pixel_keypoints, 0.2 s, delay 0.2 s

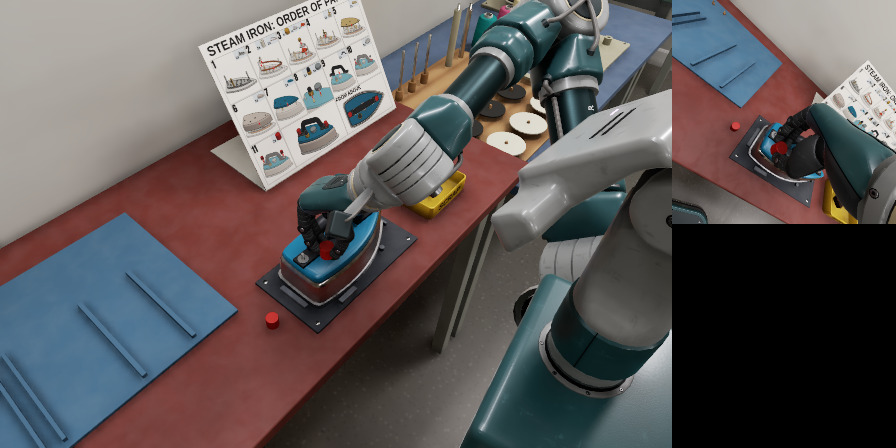R -14 31 715, 0 69 73, -80 -44 42, 12, tips 16 31 124, 24 58 125, 6 57 125, -10 42 56, -22 42 51. Base. Camera 707, 0 -69 -72

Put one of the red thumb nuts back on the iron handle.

R507380538511481537501473529t501512497i499494498m500493497r500500501l501500500 B500500500
